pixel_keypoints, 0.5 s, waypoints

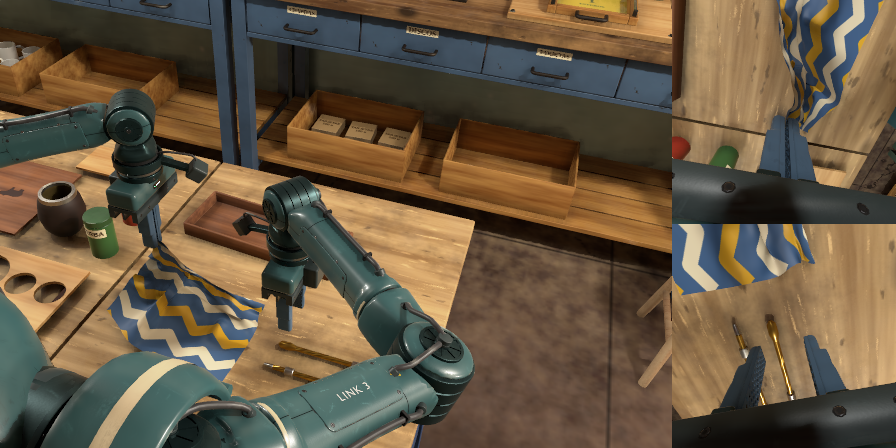R -68 134 1009, -4 77 63, 32 -59 74, 40. L -282 21 1012, -4 78 62, -32 58 -75, 2. Base. Camera 816, 4 -77 -63

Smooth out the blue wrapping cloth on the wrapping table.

R455541500 L305420482314522486320511483 B500500500
